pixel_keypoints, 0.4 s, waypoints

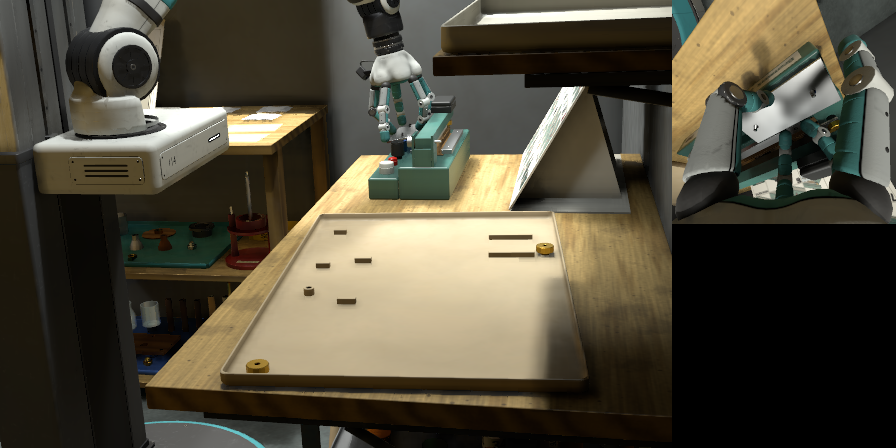R 144 -200 1883, 25 94 22, 94 -18 -30, 47, tips 0 -32 146, 89 -29 145, 17 26 145, -17 26 145, -89 -29 145. Base. Camera 438, -6 -96 -29

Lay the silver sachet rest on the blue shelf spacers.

R556266500552357501587346500t500495500i517494489m505504501r495504501l484495491 B500500500
